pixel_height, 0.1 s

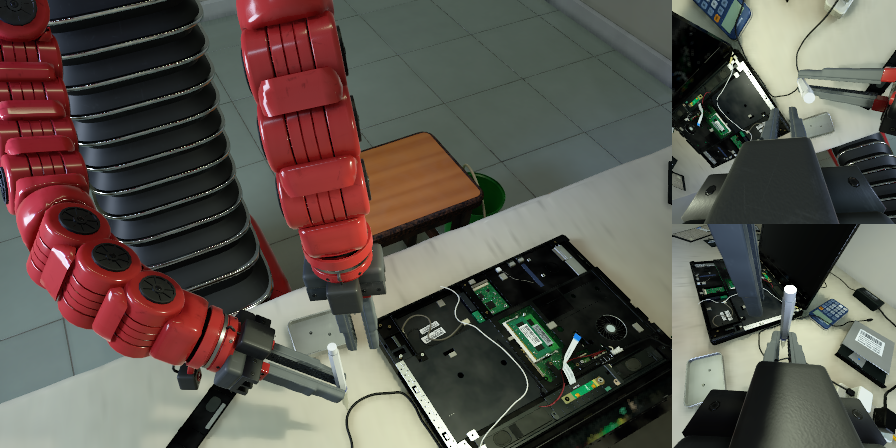R -8 644 310, 86 50 -11, -9 -7 -99, 11. L 26 605 351, 17 98 -10, -98 17 1, 14. Camera 763, -1 75 66, 100 1 0

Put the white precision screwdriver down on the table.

R331396117517514500489 L397324129493480499500
